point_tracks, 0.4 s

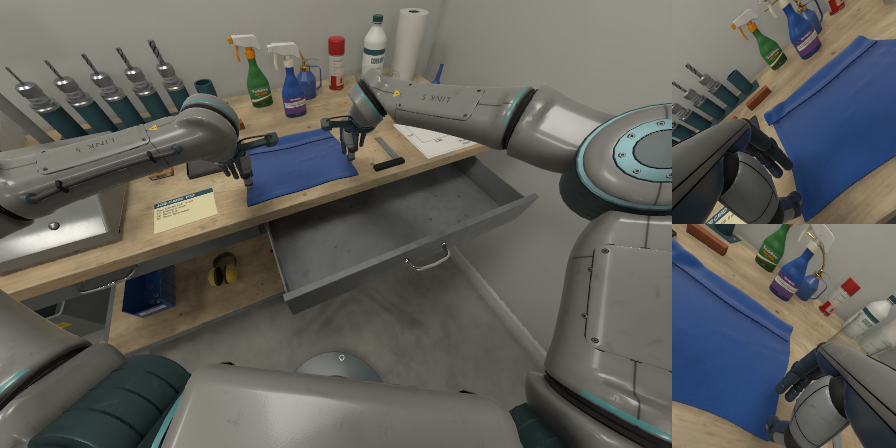R 33 -191 620, 1 59 80, -19 -79 58, 26, tips 15 27 122, 21 68 123, 4 68 123, -12 69 119, -28 71 107. L -215 -112 553, 0 58 81, 38 75 -54, 25, tips 15 -27 121, 21 -67 123, 4 -68 123, -12 -69 120, -27 -70 108. Camera 610, 0 -59 -81
0: (348.9, 109.6, 0.523)
1: (348.9, 158.4, 0.606)
2: (345.3, 148.3, 0.633)
3: (0.015, 0.027, 0.122)
4: (0.021, 0.068, 0.123)
5: (0.004, 0.068, 0.123)
6: (-0.012, 0.069, 0.119)
7: (-0.028, 0.071, 0.107)
10: (228.5, 132.8, 0.456)
11: (249.1, 183.3, 0.541)
12: (245.9, 171.5, 0.565)
13: (0.015, -0.027, 0.121)
14: (0.021, -0.067, 0.123)
15: (0.004, -0.068, 0.123)
16: (-0.012, -0.069, 0.120)
17: (-0.027, -0.070, 0.108)

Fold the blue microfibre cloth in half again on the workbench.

0: (346.5, 128.0, 0.564)
1: (346.8, 171.4, 0.647)
2: (343.4, 161.3, 0.674)
10: (238.5, 151.4, 0.497)
11: (256.1, 195.7, 0.582)
12: (252.8, 183.9, 0.607)
14: (0.021, -0.068, 0.123)
